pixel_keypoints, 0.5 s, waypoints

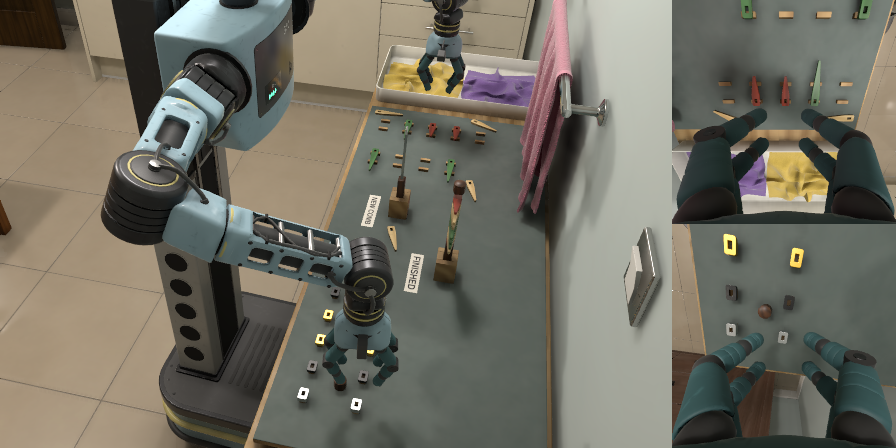R 38 227 1057, -2 75 66, 100 5 -3, 41, tips 19 -29 131, 19 28 131, -19 28 131, -19 -29 131. L 255 -347 1651, -1 75 66, -97 -16 16, 35, tips 19 25 131, 19 -25 131, -19 -25 131, -19 25 131. Base. Camera 976, 2 -75 -66

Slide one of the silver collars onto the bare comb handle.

R519691505511761504523764503t500522494i500469489m500469489r500531490 L607221500590287500615291500t500500500i500500500m500500500r500500500 B500500500
